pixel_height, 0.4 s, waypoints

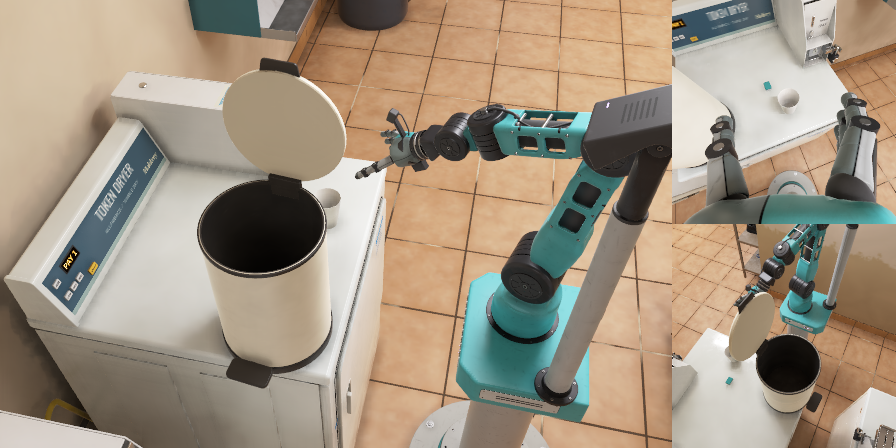R 60 1012 1113, -68 60 42, 53 0 85, 106, tips 0 -64 122, 19 63 123, 0 63 123, -19 63 123. Camera 1311, -2 74 67, 100 3 0

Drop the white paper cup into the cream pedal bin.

R351190155492500487500t500500500i500500500m500499500r500500500
